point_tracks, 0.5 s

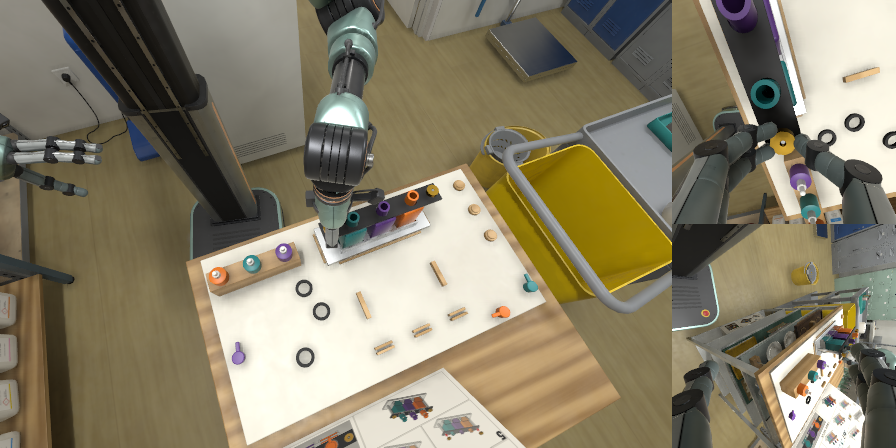R -460 -91 551, 71 11 70, 68 -37 -63, 126, tips 0 -75 146, 12 74 147, -12 74 147. L -11 5 588, -5 38 92, 4 92 -38, 16, tips 0 18 145, 12 -15 146, -12 -16 146. Base. Camera 692, 5 -38 -92
0: (-17.1, 155.3, 0.467)
1: (77.3, 190.6, 0.597)
2: (89.8, 152.2, 0.504)
3: (0.000, -0.075, 0.146)
4: (0.012, 0.074, 0.147)
5: (-0.012, 0.074, 0.147)
10: (331.5, 196.8, 0.478)
11: (329.4, 234.1, 0.581)
12: (328.8, 216.9, 0.595)
13: (0.000, 0.018, 0.145)
14: (0.012, -0.015, 0.146)
15: (-0.012, -0.016, 0.146)
base: (0.000, 0.000, 0.000)

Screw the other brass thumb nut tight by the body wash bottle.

0: (-17.0, 155.2, 0.467)
1: (77.3, 190.5, 0.597)
2: (89.9, 152.2, 0.505)
10: (331.7, 197.0, 0.477)
11: (330.8, 235.1, 0.581)
12: (327.5, 215.8, 0.596)
13: (0.000, 0.021, 0.145)
14: (0.012, -0.018, 0.146)
15: (-0.012, -0.019, 0.146)
